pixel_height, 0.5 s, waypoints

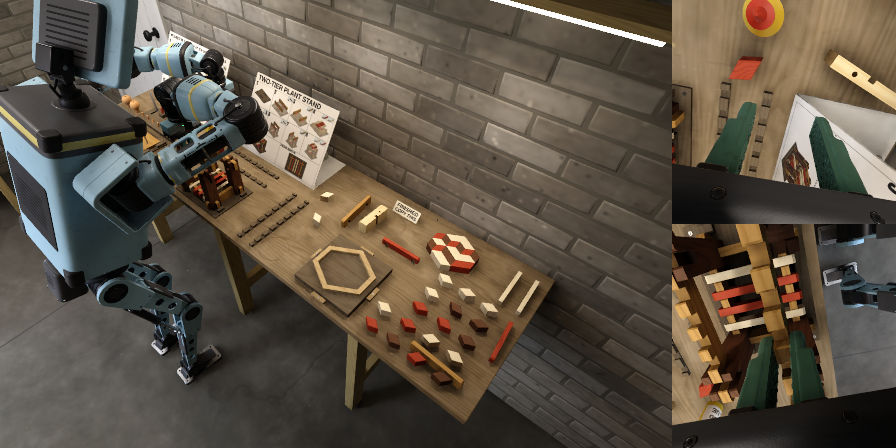R -487 865 1123, 1 100 -1, -66 0 -75, 12. L -437 923 1423, 0 100 0, 66 0 75, 46. Base. Camera 1076, 0 74 67, 100 0 0

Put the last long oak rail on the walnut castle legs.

R183151197500500500488 L223113153 B500500500
